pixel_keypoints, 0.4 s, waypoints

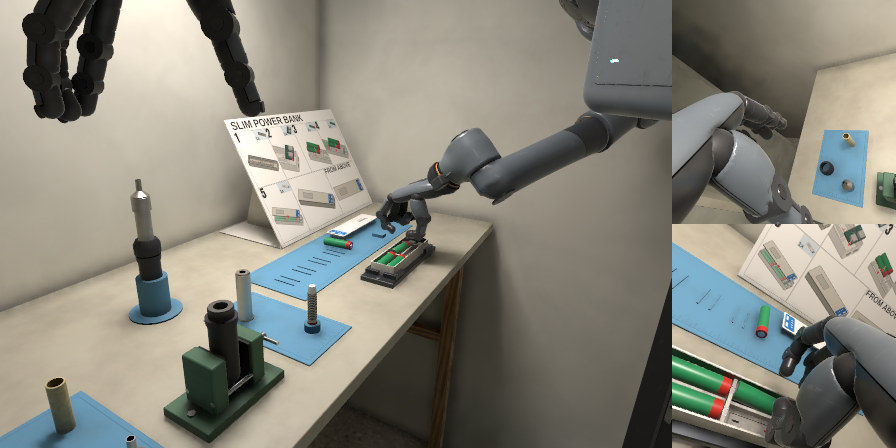R 133 23 884, -10 92 38, -73 -33 61, 11, tips 17 27 108, 26 65 109, 6 44 75, -13 41 67. L -121 -89 304, -1 95 33, 99 -4 14, 96, tips 17 13 122, 29 -106 123, 6 -107 125, -18 -107 121. Base. Camera 1159, 1 -95 -33

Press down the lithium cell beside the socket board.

R569440492565526495555520489t500505500i500493500m500500500r500500500 L306086497 B500500500
